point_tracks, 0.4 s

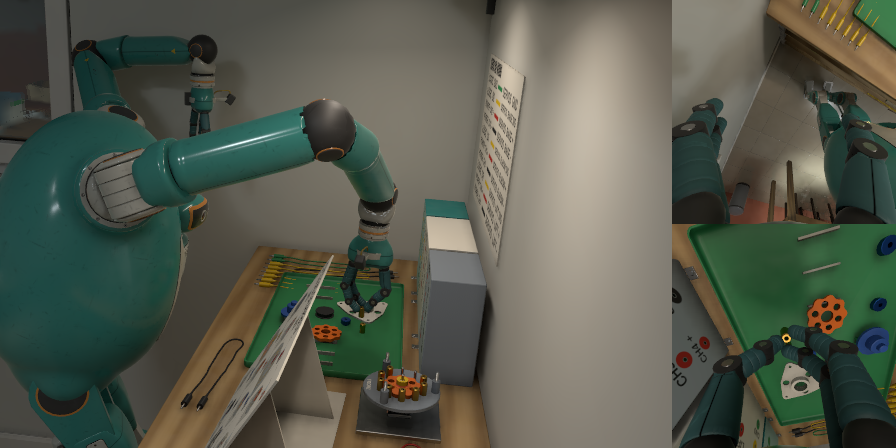R 57 162 1440, -10 94 32, -95 -19 24, 0, tips 0 -9 145, 12 12 147, -12 4 145. L -336 -196 1788, -7 95 31, 34 32 -89, 126, tips 0 75 145, 12 -74 147, -12 -74 147. Base. Camera 691, 7 -95 -31
0: (370.2, 247.8, 1.401)
1: (367.9, 304.1, 1.438)
2: (358.3, 302.0, 1.442)
3: (0.000, -0.009, 0.145)
4: (0.012, 0.012, 0.147)
5: (-0.012, 0.004, 0.145)
10: (201.1, 96.6, 1.750)
11: (206.0, 151.3, 1.723)
12: (196.0, 138.4, 1.852)
13: (0.000, 0.075, 0.145)
14: (0.012, -0.074, 0.147)
15: (-0.012, -0.074, 0.147)
base: (0.000, 0.000, 0.000)

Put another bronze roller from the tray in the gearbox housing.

0: (390.9, 237.1, 1.293)
1: (385.7, 298.4, 1.328)
2: (378.7, 293.9, 1.343)
3: (0.000, -0.003, 0.143)
4: (0.012, 0.004, 0.144)
10: (201.0, 96.7, 1.750)
11: (205.9, 151.3, 1.723)
12: (195.9, 138.5, 1.852)
